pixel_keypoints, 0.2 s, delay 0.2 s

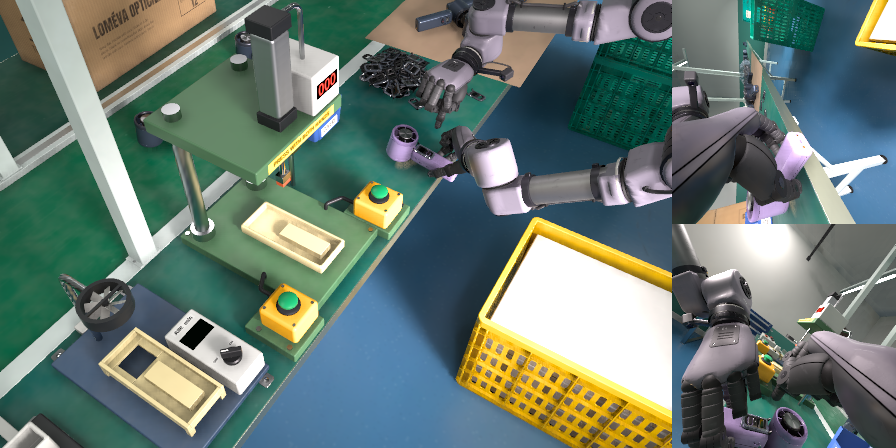R 199 -204 1150, -38 88 27, -49 6 -87, 0, tips 30 75 63, 19 33 118, 5 44 74, -11 40 66, -27 38 60. L 220 -127 1199, -60 19 78, -53 64 -56, 43, tips 15 -18 125, 23 -76 126, 5 -75 125, -11 -40 67, -27 -38 60. Base. Camera 838, 0 -66 -75

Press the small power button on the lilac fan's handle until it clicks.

R621288504595370501590368502t492470517i501509504m500500500r500500500l500500500 L647384500598418506606401495t500493500i499509500m500508500r500500499l500500500
